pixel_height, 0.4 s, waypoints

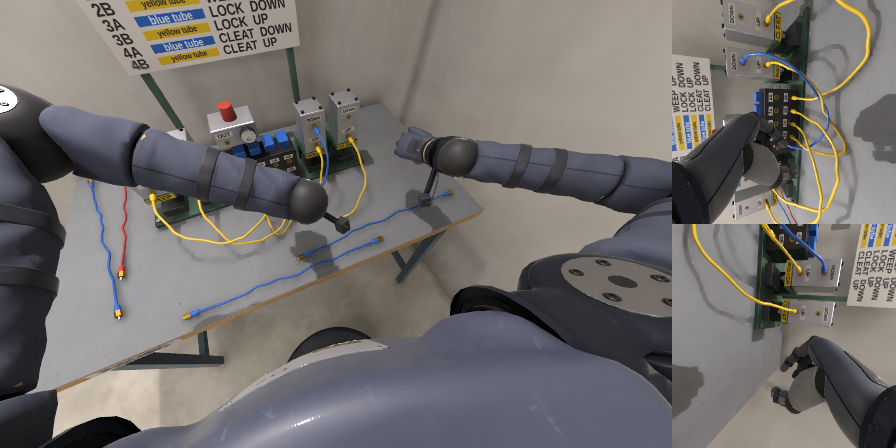R 217 437 503, 40 66 64, -85 1 53, 15, tips 15 26 124, 15 68 125, 6 43 74, -10 41 66, -21 39 59. L -147 449 335, -64 77 7, -15 -3 -99, 15, tips 15 -26 125, 15 -68 125, 7 -44 74, -10 -40 66, -21 -39 60. Base. Camera 600, 0 85 53, 100 0 0

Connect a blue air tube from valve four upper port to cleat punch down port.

R446175089501556499499t500500500i500500500m500500500r500500500l500500500 L298234089502447507499t501500500i500500500m500500500r500500500l500500500 B500500500
